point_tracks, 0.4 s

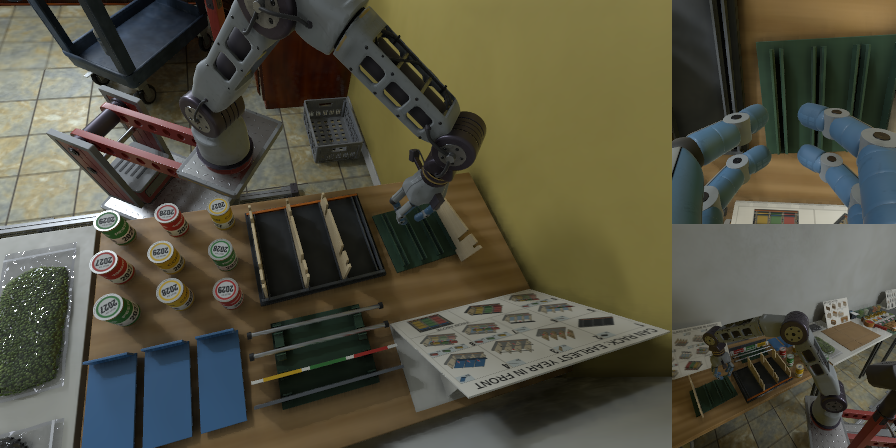R 180 -30 745, -13 45 88, 94 -22 25, 21, tips 19 -19 146, 18 19 146, -18 18 146, -18 -19 147. Base. Camera 1561, 12 -46 -88
0: (427.2, 183.4, 0.639)
1: (400.2, 212.8, 0.740)
2: (415.0, 209.3, 0.750)
3: (0.019, -0.019, 0.146)
4: (0.018, 0.019, 0.146)
5: (-0.018, 0.018, 0.146)
6: (-0.018, -0.019, 0.147)
base: (0.000, 0.000, 0.000)

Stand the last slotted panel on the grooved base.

0: (468.1, 176.9, 0.655)
1: (436.6, 206.8, 0.756)
2: (450.6, 203.3, 0.766)
5: (-0.018, 0.018, 0.147)
